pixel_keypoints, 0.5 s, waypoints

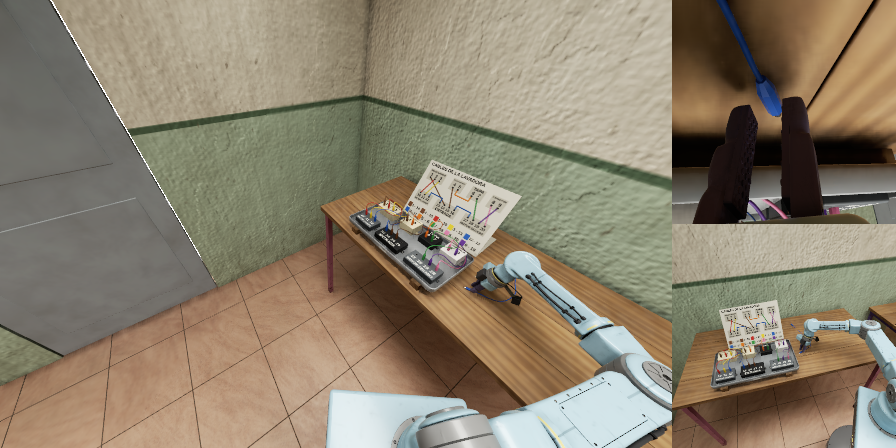R 518 243 838, -29 60 74, -53 55 -65, 17. Base. Camera 755, 0 -76 -65

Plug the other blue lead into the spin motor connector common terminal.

R660579512635593511634604512 B500500500
